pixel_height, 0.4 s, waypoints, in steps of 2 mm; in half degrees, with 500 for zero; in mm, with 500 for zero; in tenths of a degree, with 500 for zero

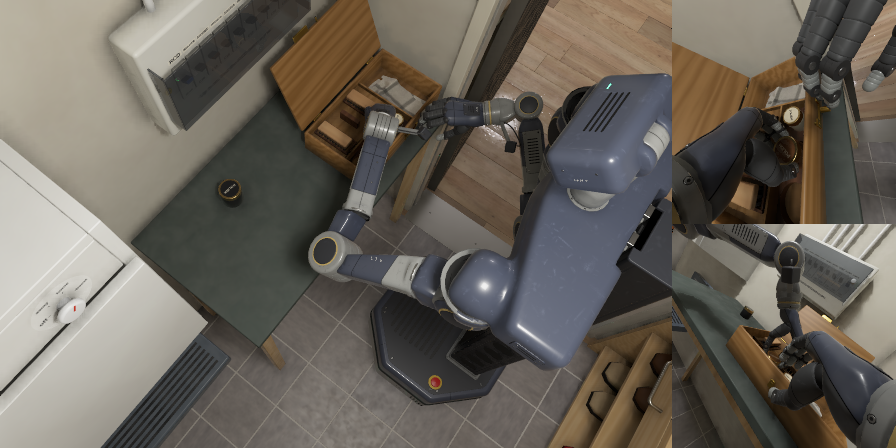R 283 1154 705, -56 83 2, -83 -56 3, 46, tips 15 16 125, 21 77 125, 4 78 125, -12 78 121, -27 80 109. L 162 1195 721, 0 100 0, -15 0 -99, 41, tips 16 -18 124, 21 -75 125, 4 -75 125, -12 -69 122, -27 -71 109. Base. Camera 2120, 3 93 36, 100 -3 0

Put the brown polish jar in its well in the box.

R431132483t500500500i500500500m500501500r500500500l500500500 L382135458500500500485t501481496i499512498m500507498r500500500l500499500 B500500500
